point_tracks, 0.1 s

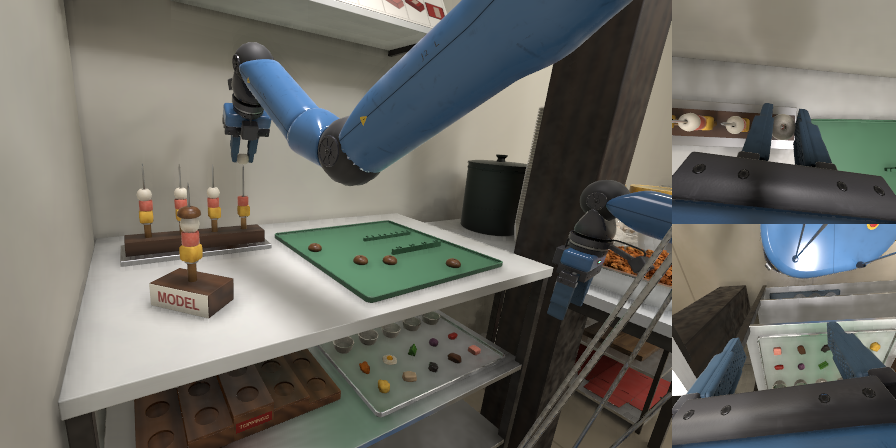R 476 166 704, -11 94 31, -78 11 -61, 94. L -223 -164 812, -30 64 71, 90 -5 42, 27. Camera 1129, 6 -96 -26
0: (585.1, 250.1, 0.666)
1: (575.4, 296.8, 0.739)
2: (554.9, 311.0, 0.669)
10: (247.0, 110.1, 0.727)
11: (251.3, 154.5, 0.822)
12: (231.2, 153.8, 0.802)

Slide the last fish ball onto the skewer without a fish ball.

10: (247.4, 113.8, 0.730)
11: (250.8, 157.5, 0.824)
12: (232.5, 157.0, 0.806)
